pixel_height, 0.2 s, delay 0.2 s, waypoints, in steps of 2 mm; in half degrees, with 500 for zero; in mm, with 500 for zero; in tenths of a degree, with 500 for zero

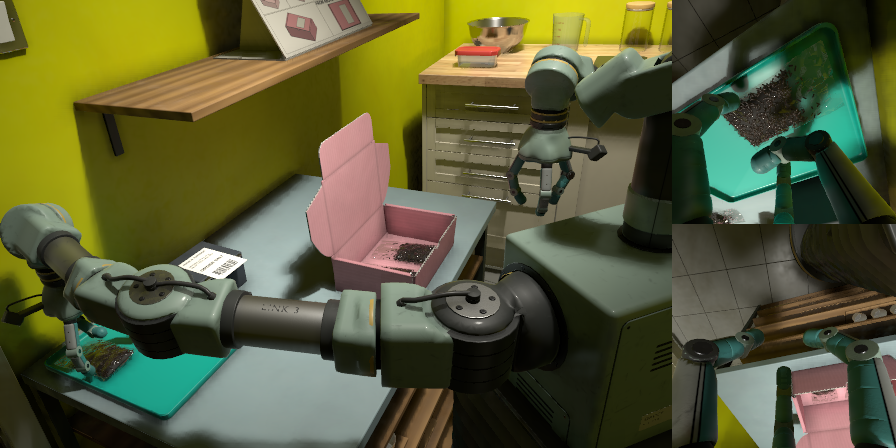R 346 470 899, 0 100 0, -95 -1 -31, 47, tips 0 -32 146, 27 16 146, -27 16 146. L -458 578 703, 5 99 10, -89 0 45, 76, tips 0 -23 109, 50 -29 147, -50 -29 147. Base. Camera 1413, -4 48 88, 100 8 0

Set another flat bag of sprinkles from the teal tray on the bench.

R538200472499500500499t500499500i500500500m501500500 L106340413500501501499t500500499i500500500m500500500 B500500500
